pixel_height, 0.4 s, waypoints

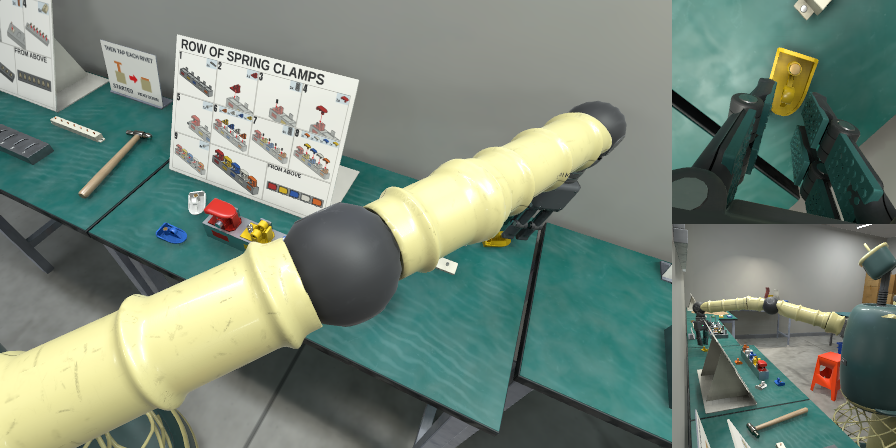R 364 584 485, -14 99 0, 0 0 100, 25. Base. Camera 637, 1 77 64, 100 -1 0

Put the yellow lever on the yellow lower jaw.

R511233026 B500500500
